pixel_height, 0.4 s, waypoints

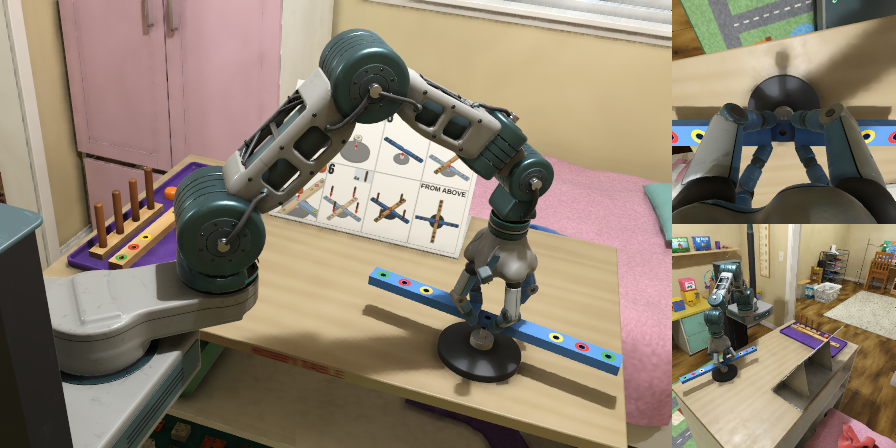R 298 683 887, 0 100 0, -29 0 96, 44, tips 0 -26 156, 26 0 157, 0 36 157, -37 0 157. Base. Camera 773, 4 51 86, 100 -7 0

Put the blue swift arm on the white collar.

R486316084500500500485t501515494i473500486m504471487r528500488 B500500500
